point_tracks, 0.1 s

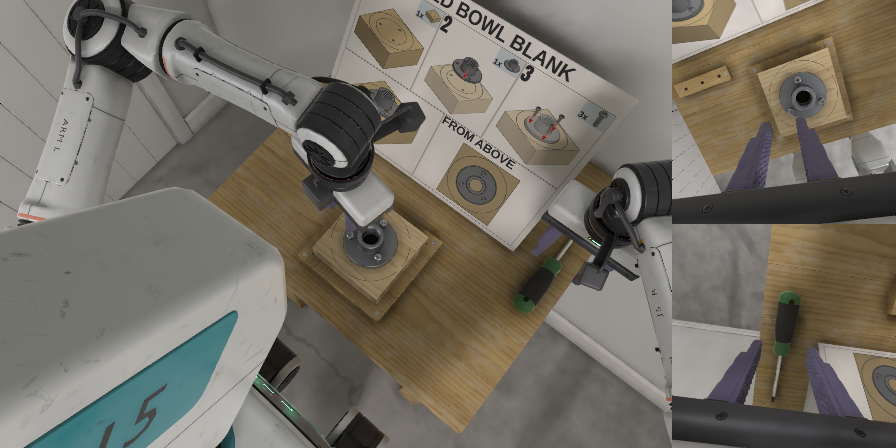R 330 55 771, 5 34 94, -76 -60 25, 58. L 11 -18 729, 3 28 96, 62 75 -24, 33. Base. Camera 1641, -5 -34 -94
0: (594.1, 234.4, 0.658)
1: (583.2, 276.9, 0.761)
2: (537.4, 244.0, 0.781)
10: (341.3, 179.0, 0.614)
11: (355.2, 224.2, 0.723)
12: (331.5, 196.2, 0.736)
base: (0.000, 0.000, 0.000)

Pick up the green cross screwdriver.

0: (593.5, 235.9, 0.662)
1: (582.7, 277.9, 0.765)
2: (537.1, 245.2, 0.784)
10: (340.5, 174.9, 0.607)
11: (357.7, 220.9, 0.716)
12: (327.5, 194.5, 0.728)
